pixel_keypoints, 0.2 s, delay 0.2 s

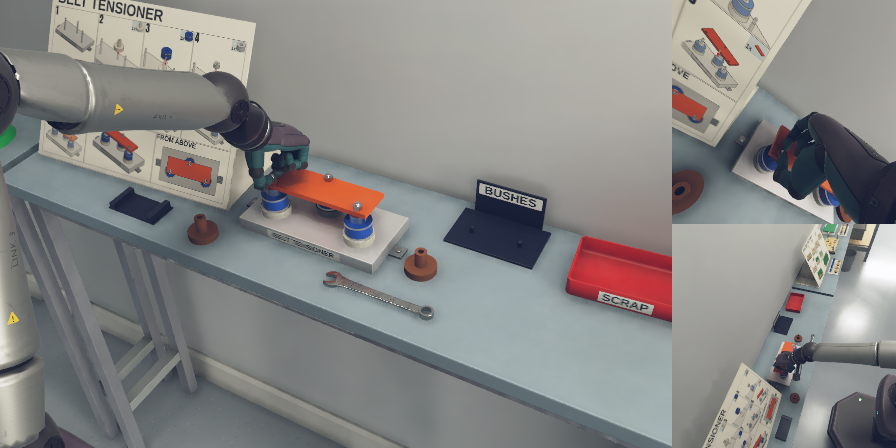R -93 -63 1154, 5 77 64, 51 -57 65, 2, tips 18 34 105, 18 58 108, 6 44 67, -10 40 59, -21 40 54. Base. Camera 1641, -6 -77 -64

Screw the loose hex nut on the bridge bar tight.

R429338500432439505443436495t500509495i502489495m500501496r499502498l500501497 B500500500
